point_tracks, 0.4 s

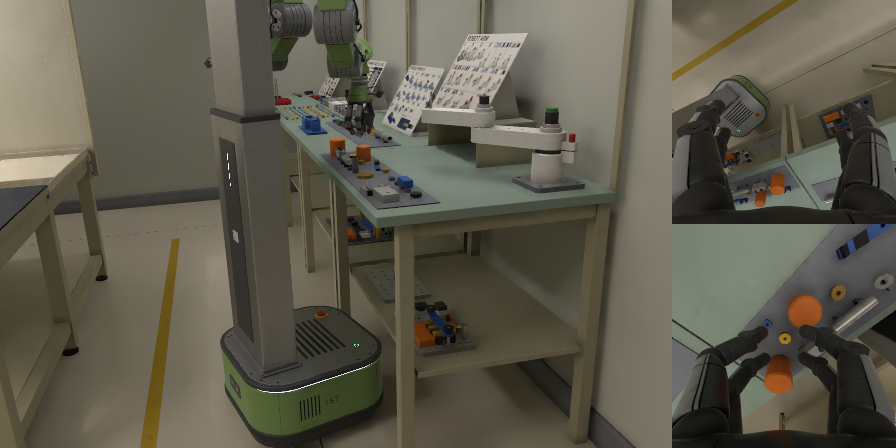R 84 -322 2023, 4 95 29, -52 27 -81, 33, tips 18 -25 146, 18 25 147, -18 25 147, -18 -25 147. L -384 -463 2174, 5 95 30, 27 -30 91, 126, tips 18 74 147, 18 -74 147, -18 -74 147, -18 74 147. Base. Camera 1196, -4 -95 -30
0: (358.6, 92.9, 1.988)
1: (363.5, 127.6, 2.045)
2: (355.8, 129.9, 2.001)
3: (0.018, -0.025, 0.146)
4: (0.018, 0.025, 0.147)
5: (-0.018, 0.025, 0.147)
6: (-0.018, -0.025, 0.147)
10: (227.0, 63.0, 2.137)
11: (238.6, 94.7, 2.240)
12: (221.5, 99.1, 2.107)
13: (0.018, 0.074, 0.147)
14: (0.018, -0.074, 0.147)
15: (-0.018, -0.074, 0.147)
16: (-0.018, 0.074, 0.147)
base: (0.000, 0.000, 0.000)

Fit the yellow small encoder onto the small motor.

0: (355.6, 98.7, 2.003)
1: (360.4, 132.8, 2.061)
2: (352.8, 135.3, 2.018)
